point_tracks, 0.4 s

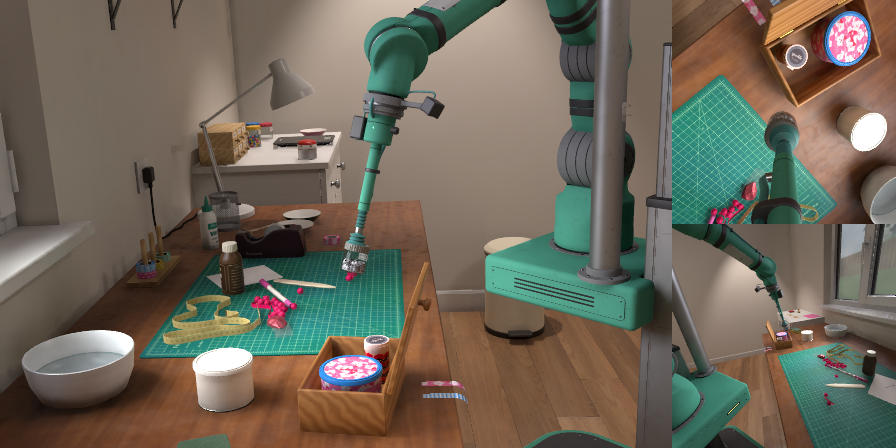R 32 32 1232, -20 98 9, -50 -2 -86, 0. Camera 535, -5 -97 -25
0: (370.6, 168.4, 1.222)
1: (358.4, 242.9, 1.241)
2: (352.4, 242.9, 1.223)

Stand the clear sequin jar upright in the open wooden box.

0: (349.7, 184.7, 1.159)
1: (348.3, 262.4, 1.187)
2: (342.4, 264.6, 1.169)
